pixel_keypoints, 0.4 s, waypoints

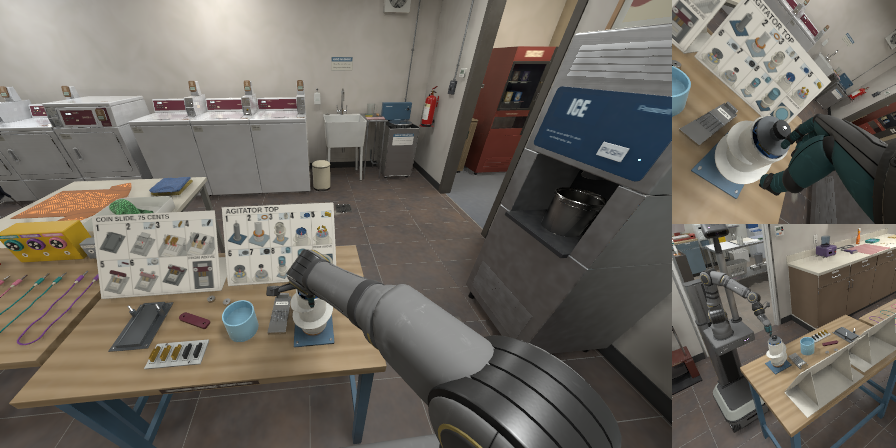R -59 180 618, 0 83 56, 1 -56 83, 28, tips 13 11 105, 12 66 105, 5 36 62. Base. Camera 718, 0 -83 -56

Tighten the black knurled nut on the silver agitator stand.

R462540539464603530467580538t500500500i501502501m500500499 B500500500
